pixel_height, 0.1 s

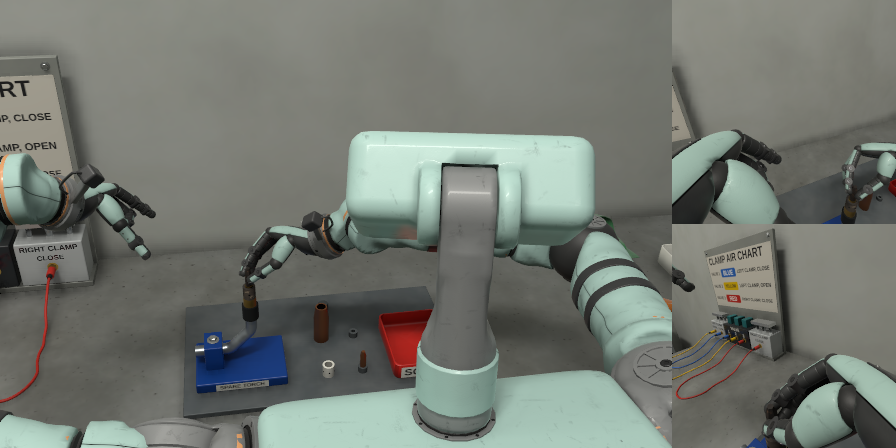R -117 617 857, -67 65 -37, -48 1 88, 2, tips 13 32 104, 21 46 106, 6 46 105. L -242 504 794, 66 74 10, 15 -1 -99, 61, tips 13 11 103, 13 -89 104, 5 -37 62. Base. Camera 805, 1 52 85, 100 -1 0

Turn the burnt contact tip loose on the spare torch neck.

R250273189499483501498t505536477i494478488m497479486 L145231301500500500499t500500500i501500500m500500500 B500500500
